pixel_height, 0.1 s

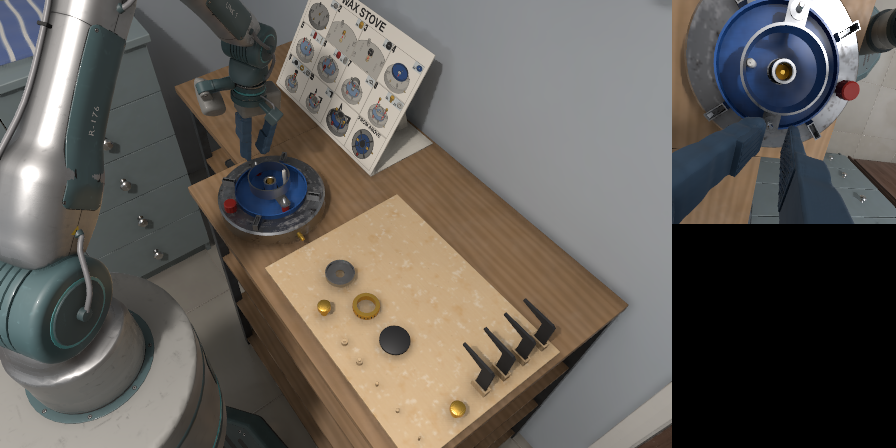R -187 775 808, -13 99 -8, -85 -15 -50, 20. Camera 893, 0 78 62, 100 1 0

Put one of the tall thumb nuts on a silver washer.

R249148132501500500500
